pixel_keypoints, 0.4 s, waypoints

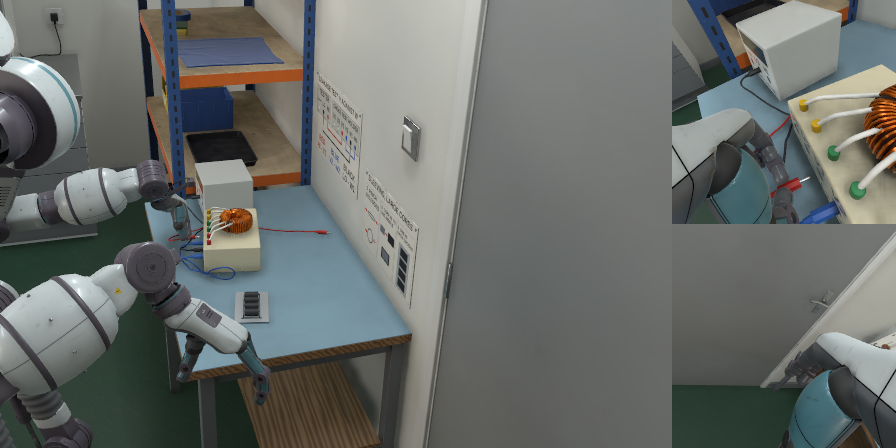R -195 271 1300, -4 88 48, 97 15 -19, 119, tips 21 -14 152, 30 130 154, 6 130 154. L -442 44 2246, 26 92 30, 14 28 -95, 0, tips 26 -41 134, 28 -67 136, 9 -56 78. Base. Camera 1974, 4 -88 -48

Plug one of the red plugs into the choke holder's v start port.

R384650500t500500500i500500500m500500500 L341465501352522500353519500t501493497i501507496m500500501 B500500500
